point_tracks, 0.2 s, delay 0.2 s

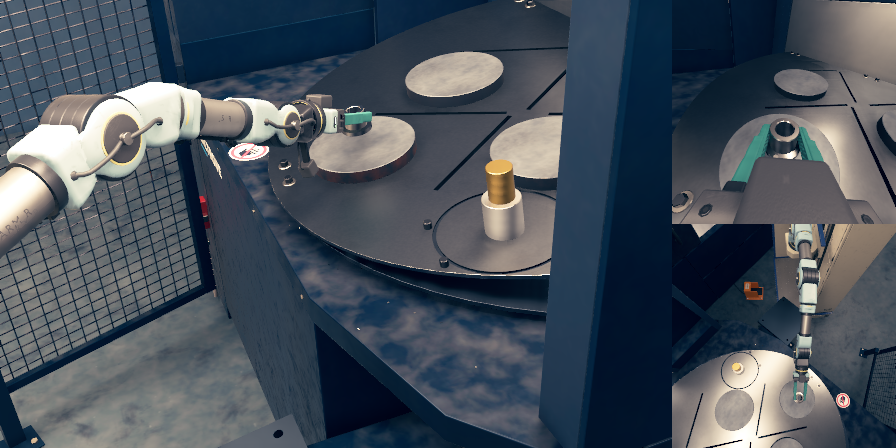R 33 -196 1491, 54 -16 83, 84 15 -52, 39. Camera 765, -7 -85 -53
0: (316.0, 118.7, 1.391)
1: (339.3, 113.5, 1.506)
2: (367.2, 116.3, 1.475)

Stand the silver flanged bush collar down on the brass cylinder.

0: (319.7, 87.7, 1.318)
1: (357.6, 85.7, 1.419)
2: (367.2, 86.9, 1.407)
